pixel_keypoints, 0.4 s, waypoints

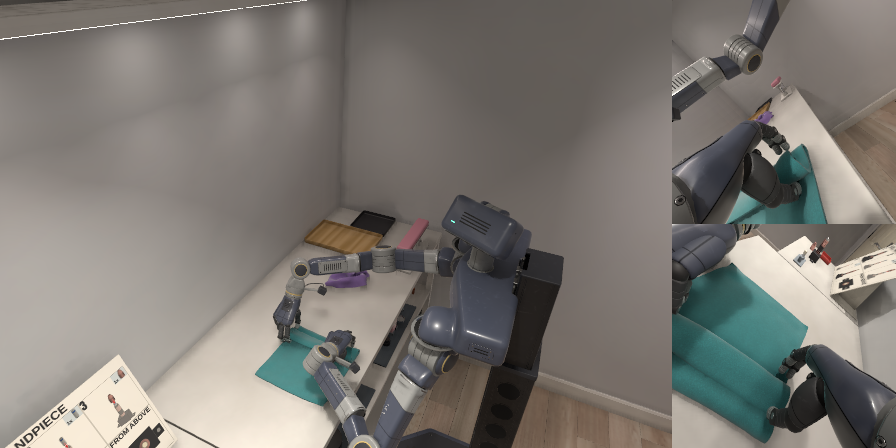R -154 381 1595, 4 79 61, -47 56 -68, 51, tips 15 14 125, 24 80 125, 6 80 125, -10 40 66, -21 39 60. L 35 431 1523, 15 59 80, -38 78 -50, 50, tips 15 -14 125, 23 -79 126, 7 -80 125, -10 -40 66, -21 -39 60. Base. Camera 1179, 2 -86 -51

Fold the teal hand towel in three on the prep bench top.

R452623497t500500500i500500500m500500500l500500500 L505666503505707494514672504t500510500i500489500m500490500r500500499l500500500 B500500500
